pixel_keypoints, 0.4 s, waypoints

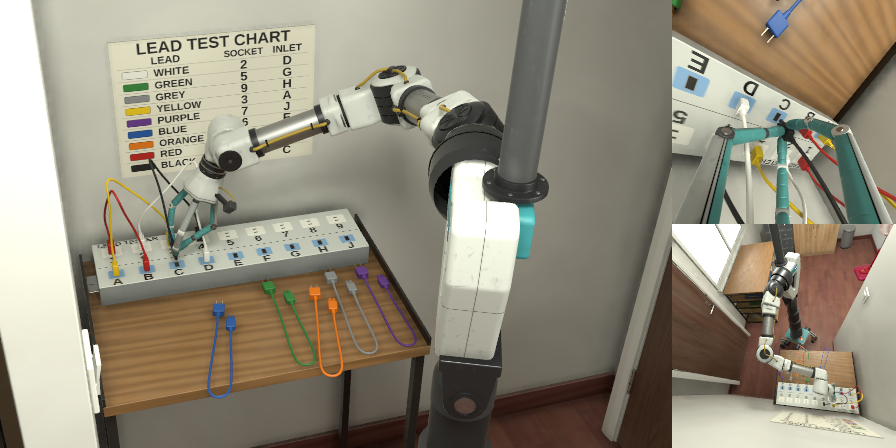R -348 50 2063, -43 78 44, -85 -19 -49, 9, tips 0 -5 195, 14 3 198, -13 4 198. Base. Camera 2116, 3 -83 -56

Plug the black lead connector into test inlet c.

R362476505346542503337540505t500508497i474491490m524489490 B500500500
